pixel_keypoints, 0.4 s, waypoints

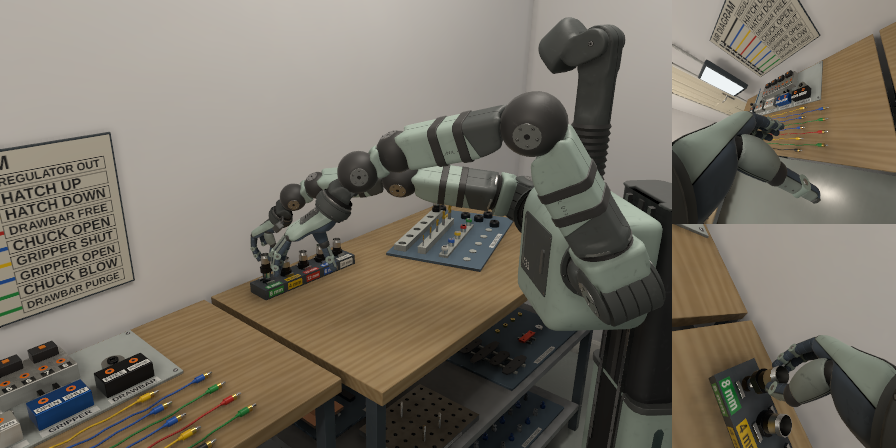R -194 90 1540, 5 94 35, -91 -10 40, 17, tips 12 24 104, 20 53 105, 4 54 105, -8 36 47. L -55 77 1017, 3 94 35, 100 -3 -1, 81, tips 13 10 103, 18 -89 104, 3 -89 105, -11 -90 102. Base. Camera 1579, -3 -94 -35

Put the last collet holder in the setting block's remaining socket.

R424487500432550502425548498t502519493i498490496m500491496r500500500 L467468499497561499441563499 B500500500
